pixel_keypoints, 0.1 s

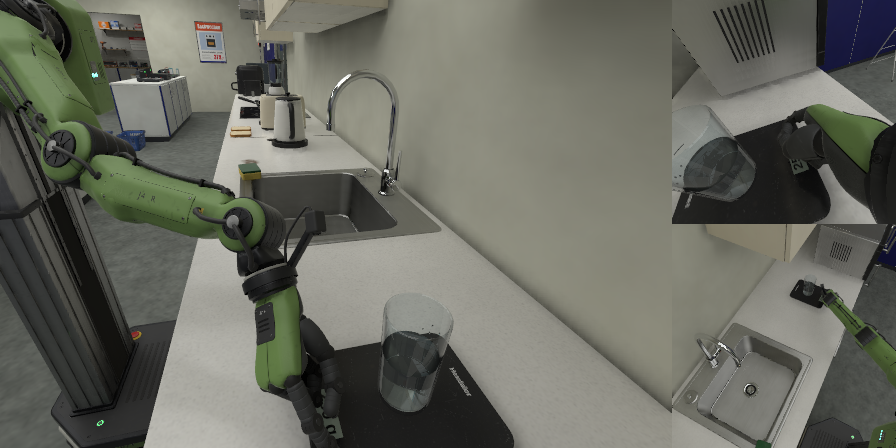R 6 195 365, 65 70 31, -26 58 -77, 0, tips 33 78 94, 29 110 122, 5 40 64, -10 38 58. Camera 1288, 3 -89 -46

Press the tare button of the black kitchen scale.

R429665507505743508501768509t500500500i500501500m500500500r500500500
